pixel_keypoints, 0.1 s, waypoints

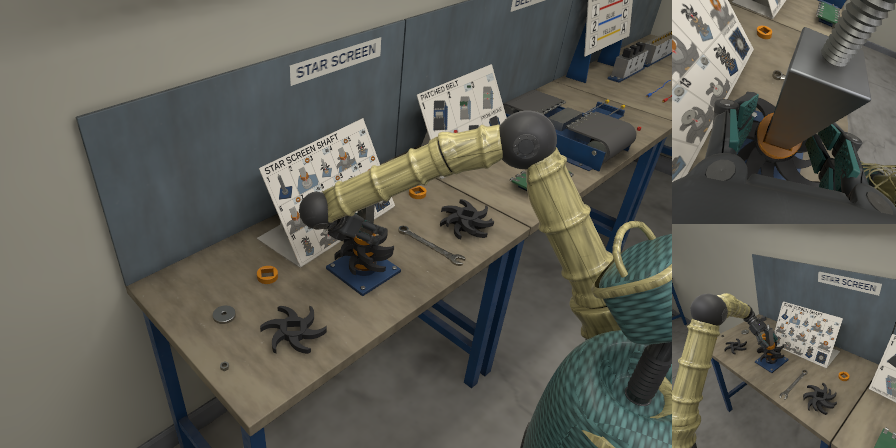R 79 13 1516, 53 19 83, 72 42 -56, 74. Base. Camera 1062, 0 -80 -60

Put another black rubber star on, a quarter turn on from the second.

R489481457501483460529506459 B500500500
